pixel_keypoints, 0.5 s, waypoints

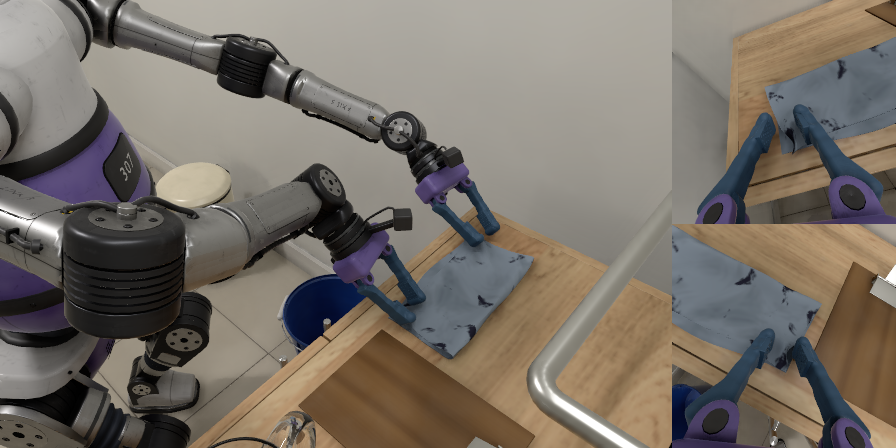R 103 116 785, 65 73 22, -45 60 -67, 25. L 238 11 897, 58 79 -19, -76 44 -48, 25. Camera 1429, -4 -76 -65

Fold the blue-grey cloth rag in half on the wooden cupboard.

R516508481582568503558636458 L599405483627509470662472495
